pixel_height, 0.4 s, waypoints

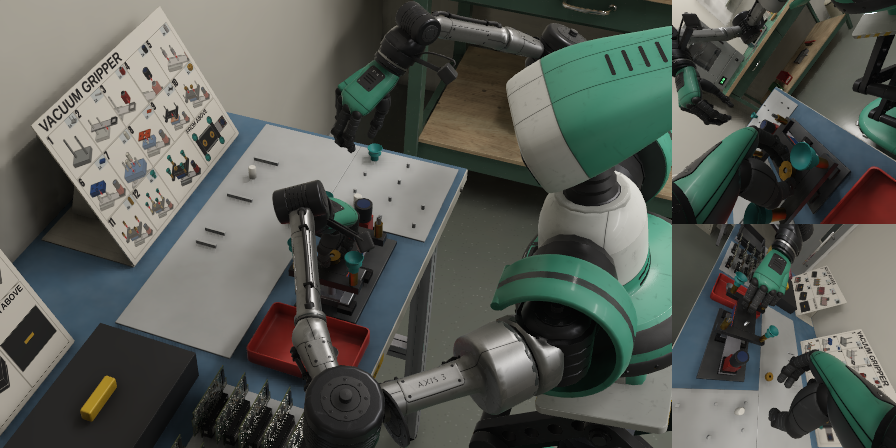R 47 995 1349, -10 99 13, -78 0 -63, 37, tips 15 21 124, 23 73 125, 7 73 126, -10 40 66, -21 39 59. L -1 1060 1118, -13 99 9, -55 0 -83, 20, tips 14 -31 124, 24 -65 125, 6 -66 125, -9 -40 63, -21 -39 56. Base. Camera 1169, 0 66 75, 100 0 0

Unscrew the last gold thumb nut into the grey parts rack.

R359136173500500500501t500500500i500500500m500500500r500500500l500500500 L332254109499424500485t501495499i500502500m500503500r499500498l500499497 B500500500
